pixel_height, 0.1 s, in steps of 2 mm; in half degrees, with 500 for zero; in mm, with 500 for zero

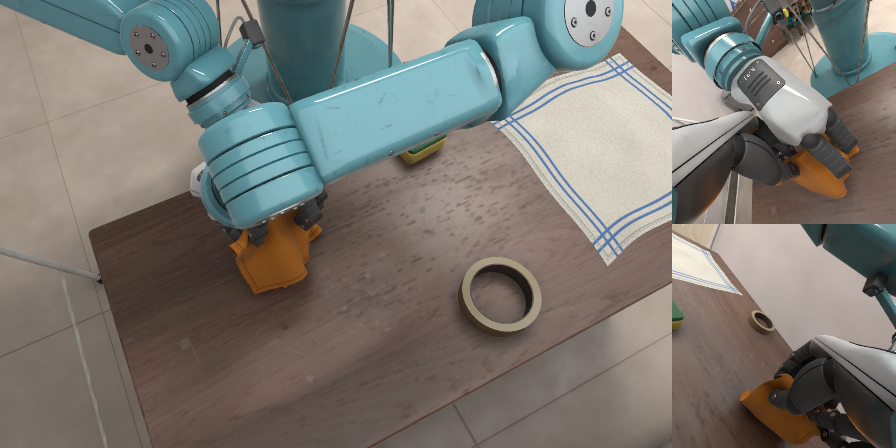R -44 512 292, 11 99 -10, 72 -15 -68, 15, tips 15 32 124, 21 61 125, 4 62 125. L -95 496 251, 10 99 -12, 72 -16 -68, 0, tips 16 -35 125, 26 -50 125, 4 -51 126. Camera 1099, 0 89 46, 100 0 0

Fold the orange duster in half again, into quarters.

R297203294500500500501t500499500i500501500m500500500 L247229302500500500499t502475491i493514494m501510495
